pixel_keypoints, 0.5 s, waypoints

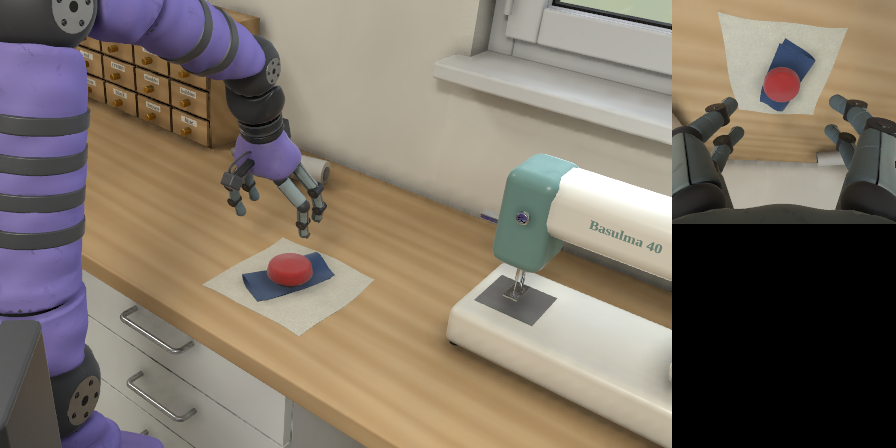R -86 -19 1047, 8 70 71, -87 -29 39, 95, tips 18 -56 146, 18 55 147, -18 55 147, -18 -56 147. Camera 645, 7 -87 -49

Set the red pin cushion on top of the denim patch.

R430386500477497499410462501t500500500i500501500m500500500r500500500
